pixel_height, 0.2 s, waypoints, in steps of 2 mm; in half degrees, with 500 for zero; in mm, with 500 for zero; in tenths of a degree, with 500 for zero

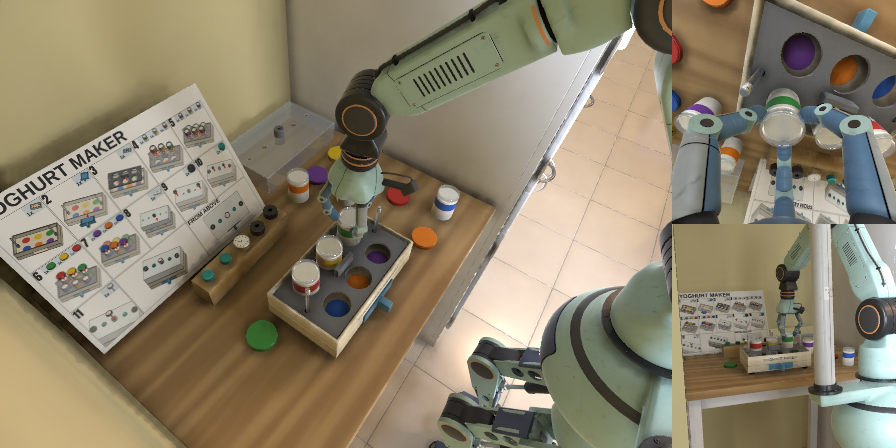R 51 582 485, -2 100 2, -72 0 -69, 40, tips 0 -30 145, 23 14 145, -24 14 145. Base. Camera 1527, 3 78 63, 100 -4 0

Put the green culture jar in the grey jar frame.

R350219470500500500485t500530485i466480476m535477475 B500500500
